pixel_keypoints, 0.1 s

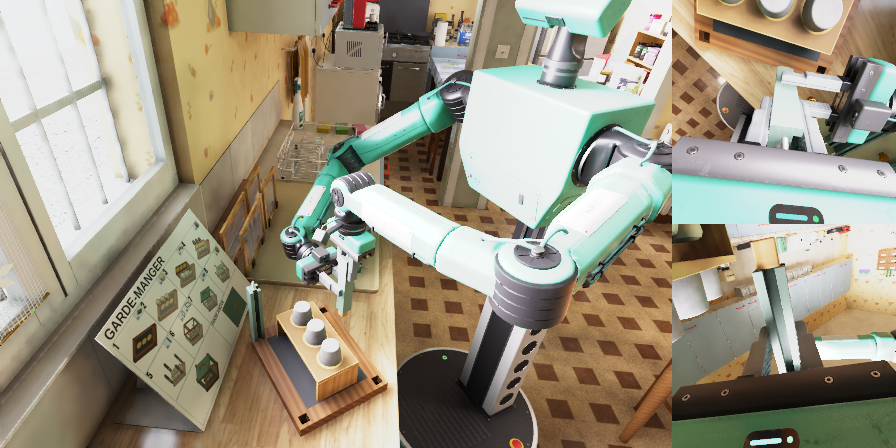R 19 148 972, 61 47 -64, 79 -31 52, 25. L 26 107 940, -5 82 57, -60 -48 64, 26. Base. Camera 837, 4 -83 -56

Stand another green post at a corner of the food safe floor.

R478552500503596507510590493 L514505500507566491513572508 B500500500
